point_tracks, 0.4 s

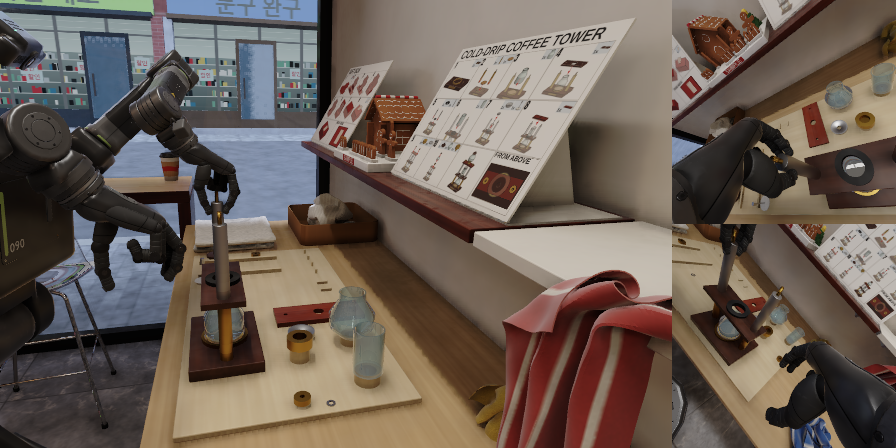R -279 73 636, -2 96 28, 82 -14 55, 63, tips 15 8 125, 24 85 126, 6 86 126, -10 40 66, -22 39 59. L -246 -34 938, -2 96 27, -84 13 -53, 18, tips 16 -27 124, 24 -60 125, 6 -62 125, -10 -40 63, -21 -39 57. Base. Camera 1281, 2 -96 -27
0: (128.6, 191.4, 0.602)
1: (105.6, 280.5, 0.613)
2: (167.7, 268.6, 0.658)
3: (0.015, 0.008, 0.125)
4: (0.024, 0.085, 0.126)
5: (0.006, 0.086, 0.126)
6: (-0.010, 0.040, 0.066)
7: (-0.022, 0.039, 0.059)
10: (214.3, 148.8, 0.906)
11: (208.2, 207.5, 0.928)
12: (226.1, 205.5, 0.949)
13: (0.016, -0.027, 0.124)
14: (0.024, -0.060, 0.125)
15: (0.006, -0.062, 0.125)
16: (-0.010, -0.040, 0.063)
17: (-0.021, -0.039, 0.057)
base: (0.000, 0.000, 0.000)

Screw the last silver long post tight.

0: (129.1, 190.9, 0.603)
1: (106.0, 280.0, 0.614)
2: (168.2, 268.1, 0.659)
3: (0.015, 0.007, 0.125)
4: (0.024, 0.086, 0.126)
7: (-0.021, 0.039, 0.058)
10: (214.0, 148.7, 0.906)
11: (212.4, 205.9, 0.942)
12: (222.0, 206.9, 0.935)
13: (0.014, -0.037, 0.122)
14: (0.023, -0.055, 0.123)
15: (0.006, -0.056, 0.123)
16: (-0.010, -0.040, 0.058)
17: (-0.021, -0.040, 0.053)
